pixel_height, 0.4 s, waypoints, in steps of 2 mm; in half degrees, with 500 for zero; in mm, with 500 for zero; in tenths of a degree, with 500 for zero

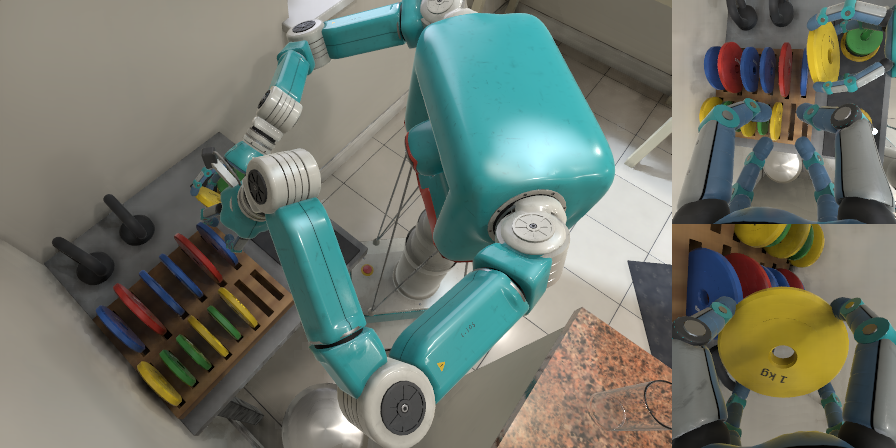R -216 705 425, -55 49 -67, -61 -79 -7, 103, tips 0 -59 124, 58 0 124, 0 58 123, -59 0 123. L -160 590 314, -49 85 18, -5 -24 97, 35, tips 0 24 123, 24 0 123, 0 -24 123, -25 0 124. Base. Camera 1670, 2 88 47, 100 -2 0

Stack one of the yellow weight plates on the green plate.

R220182479528501477485t500530498i458498495m500456493r545498493 L229222537500500500499i500500500m500500500r500500500 B500500500
